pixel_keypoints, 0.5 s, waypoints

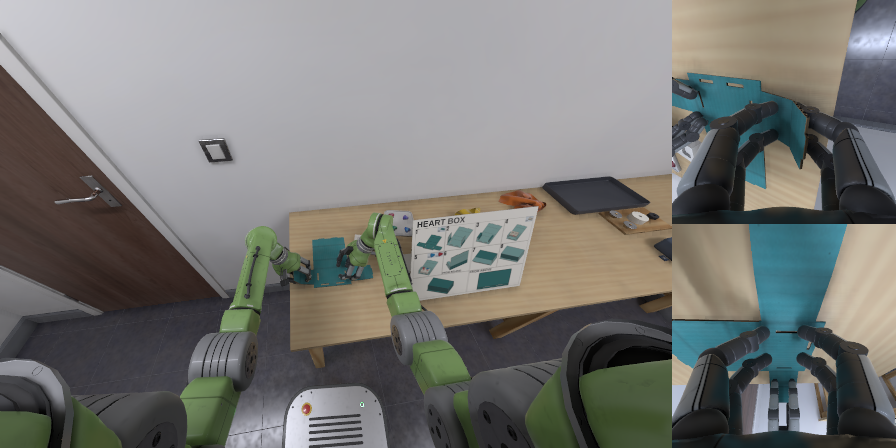R 32 172 838, -41 65 64, 17 74 -65, 30, tips 18 -23 146, 18 23 146, -18 23 147, -18 -23 147. L -123 192 829, 37 57 73, -92 32 21, 12, tips 18 14 146, 18 -14 147, -18 -14 146, -18 14 146. Base. Head -3 49. Camera 773, 0 -65 -76

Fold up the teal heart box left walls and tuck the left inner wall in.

R523542505506558509509580500t500498500i500502502m500500500r500500500 L468550503465577499471576511t500486494i500519492m500519492r500479491 B500500500
